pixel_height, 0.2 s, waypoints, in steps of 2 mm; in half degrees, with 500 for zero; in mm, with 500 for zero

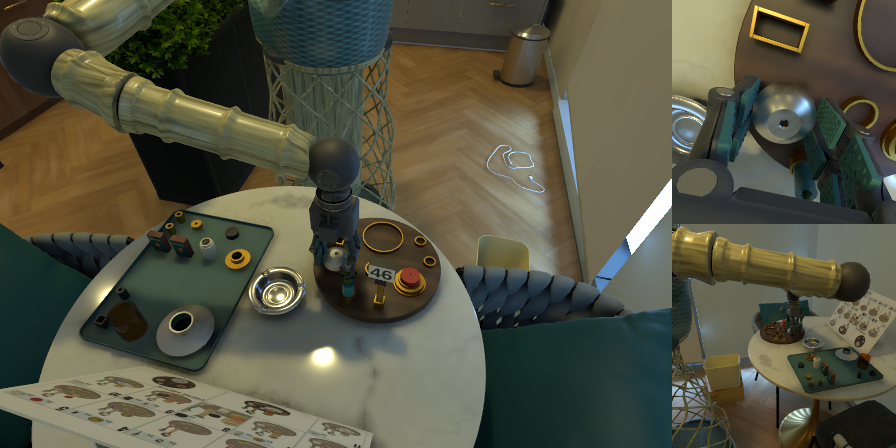R -15 616 499, 0 100 -1, 96 0 -28, 54. Camera 1431, -2 72 69, 100 3 0

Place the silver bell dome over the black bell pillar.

R335255406500499501490
